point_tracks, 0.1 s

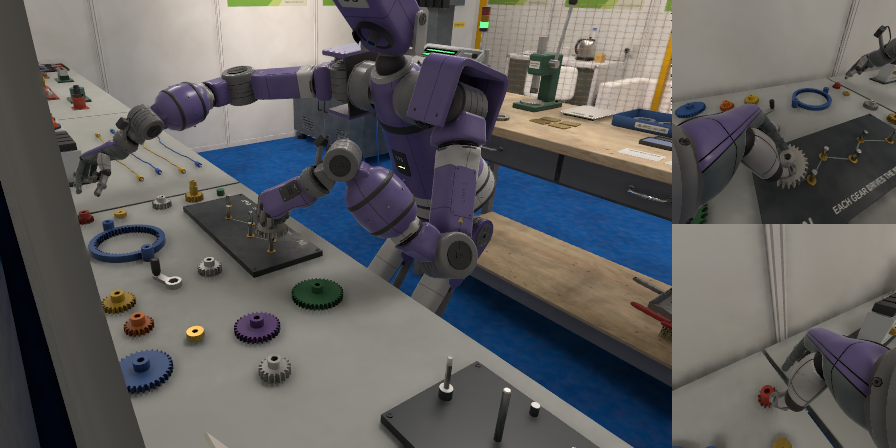R -620 -86 1266, -16 97 -15, -96 -13 23, 23, tips 15 20 124, 15 73 126, 6 43 75, -10 40 66. L -137 -7 1073, -27 54 80, 89 -19 42, 10, tips 15 -28 125, 16 -61 125, 7 -44 67, -10 -41 58. Camera 539, 1 -91 -42
0: (98.7, 143.3, 1.284)
1: (94.8, 189.8, 1.261)
2: (80.2, 187.9, 1.271)
3: (0.015, 0.020, 0.124)
4: (0.015, 0.073, 0.126)
5: (0.006, 0.043, 0.075)
6: (-0.010, 0.040, 0.066)
10: (280.5, 185.6, 0.978)
11: (276.9, 218.4, 1.079)
12: (263.7, 221.0, 1.067)
13: (0.015, -0.028, 0.125)
14: (0.016, -0.061, 0.125)
15: (0.007, -0.044, 0.067)
16: (-0.010, -0.041, 0.058)

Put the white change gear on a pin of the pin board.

0: (98.8, 143.3, 1.284)
1: (94.8, 189.8, 1.261)
2: (80.3, 187.9, 1.271)
10: (279.8, 188.2, 0.979)
11: (273.3, 221.3, 1.078)
12: (264.6, 223.1, 1.069)
13: (0.017, -0.044, 0.120)
14: (0.018, -0.048, 0.121)
15: (0.007, -0.044, 0.064)
16: (-0.010, -0.042, 0.057)
